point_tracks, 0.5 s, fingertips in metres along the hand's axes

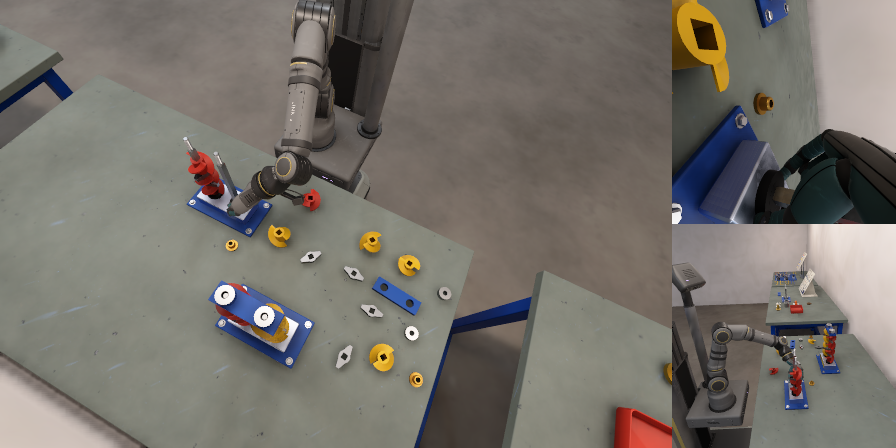R -251 -52 766, -51 -6 86, -69 63 -36, 24, tips 12 12 104, 12 61 105, 5 37 53. Base. Camera 1502, 8 -42 -90
0: (248.9, 203.2, 0.662)
1: (243.6, 197.6, 0.773)
2: (229.6, 208.2, 0.758)
3 thumb: (0.012, 0.012, 0.104)
4 index: (0.012, 0.061, 0.105)
5 middle: (0.005, 0.037, 0.053)
base: (0.000, 0.000, 0.000)

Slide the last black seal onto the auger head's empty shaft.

0: (261.3, 208.2, 0.626)
1: (255.2, 200.2, 0.739)
2: (237.0, 214.8, 0.718)
3 thumb: (0.012, 0.005, 0.104)
4 index: (0.012, 0.072, 0.105)
5 middle: (0.005, 0.037, 0.057)
